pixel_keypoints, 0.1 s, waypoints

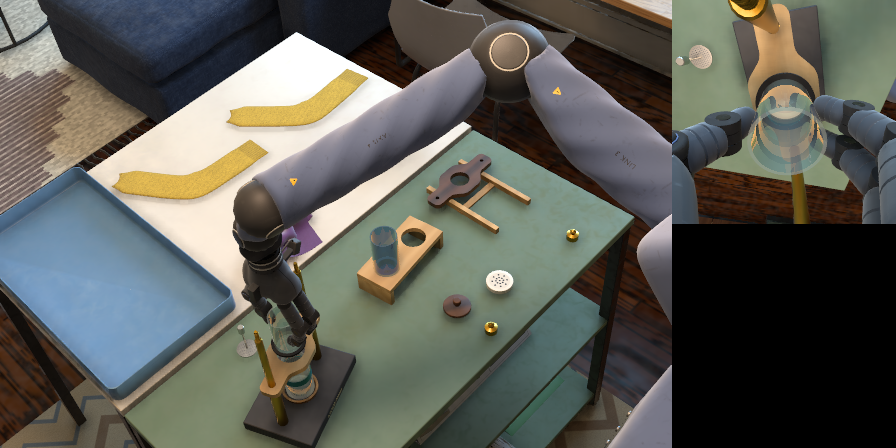R -97 182 1668, 12 67 74, 79 38 -47, 44, tips 0 -33 176, 15 33 177, -15 33 178. Camera 1576, -11 -67 -73

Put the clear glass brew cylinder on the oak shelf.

R436593506437644503458661508t500515496i500488497m500487497
